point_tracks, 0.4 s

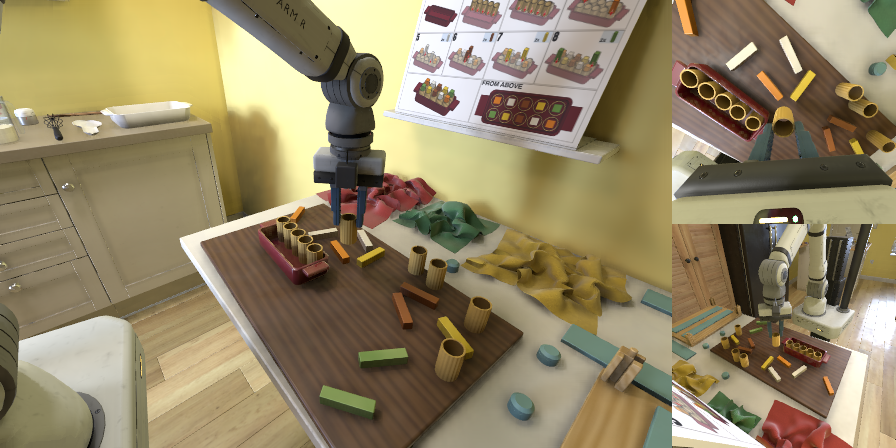R 22 -10 552, 0 86 51, 98 9 -15, 30. Camera 404, 1 -86 -51
0: (349.2, 151.4, 0.490)
1: (333.7, 216.0, 0.556)
2: (361.5, 218.5, 0.548)

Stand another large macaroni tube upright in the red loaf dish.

0: (286.6, 135.9, 0.529)
1: (279.4, 198.1, 0.594)
2: (302.7, 200.2, 0.587)
